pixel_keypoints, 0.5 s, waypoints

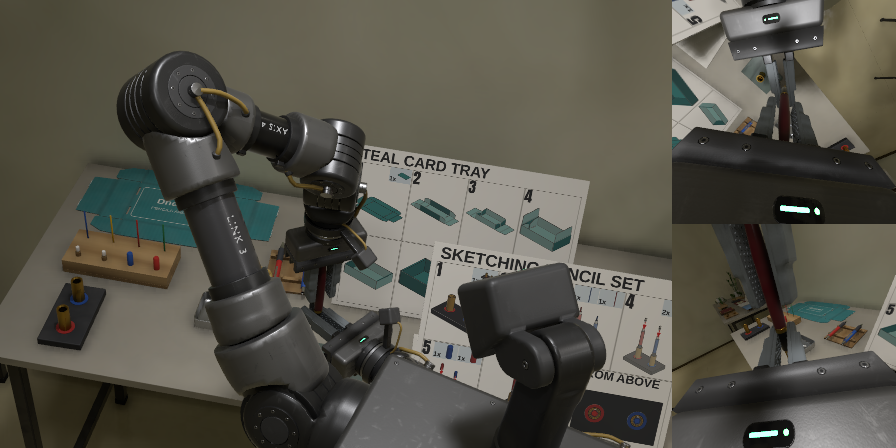R -37 138 1419, -72 -50 49, 69 -42 59, 10. L -24 101 1378, -9 76 65, -91 21 -37, 22. Base. Camera 1950, 9 -76 -65

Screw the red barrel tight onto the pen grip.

R531694500470635501481624499 L490510500473602500495594499
